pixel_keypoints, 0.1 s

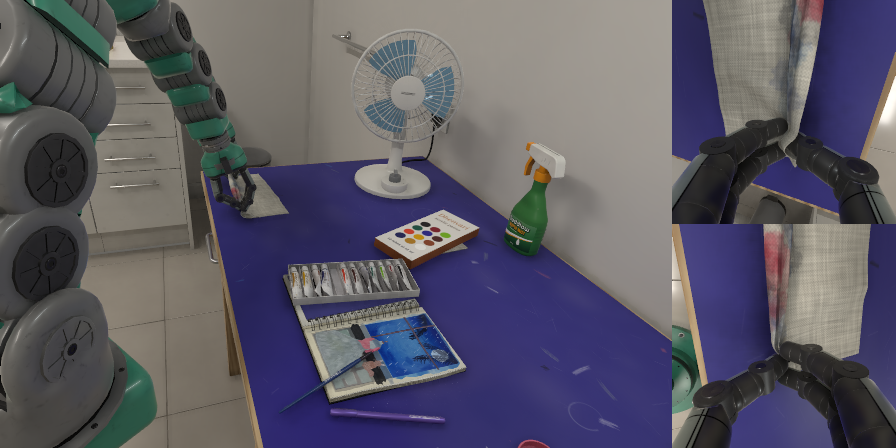R -213 -45 989, 21 78 58, 90 -39 20, 0, tips 0 -5 145, 12 4 147, -12 0 145. L -272 -135 1137, 21 78 59, -90 39 -19, 0, tips 0 8 146, 12 -5 147, -12 -4 147. Camera 498, 7 -86 -50

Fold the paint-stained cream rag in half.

R384401500399472500411465501t500511494i500490495m500495497 L376360500390423500398419500t500485493i500512494m500511494
